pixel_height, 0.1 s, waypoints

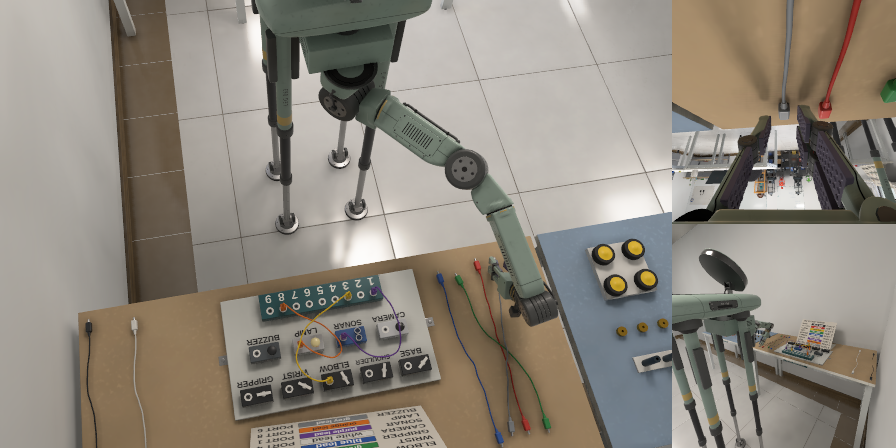R 528 1496 538, -6 73 68, -100 -3 -6, 30. Base. Camera 1533, 5 92 40, 100 -6 0

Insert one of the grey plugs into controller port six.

R498267027500500500500 B500500500
